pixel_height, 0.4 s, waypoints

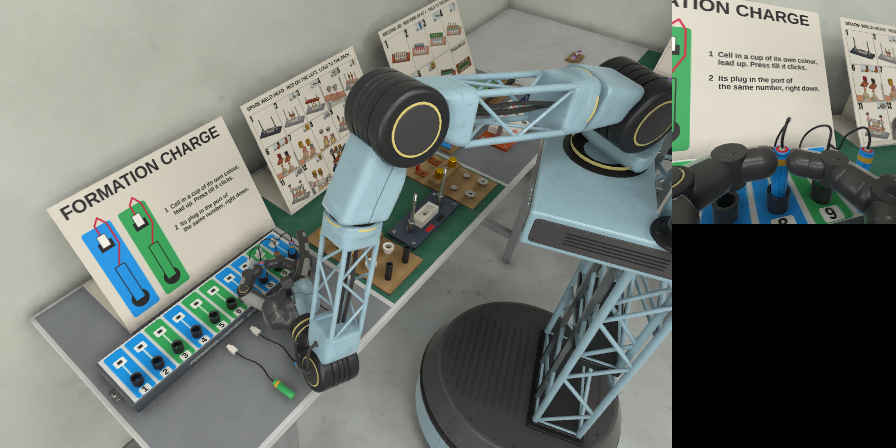R -151 827 712, -52 0 85, 85 -3 52, 6, tips 0 -17 158, 30 100 174, 0 12 160, -30 100 174. Base. Camera 915, 0 70 71, 100 -1 0

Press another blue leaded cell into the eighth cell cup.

R262264086500505499494t500503499m500494497
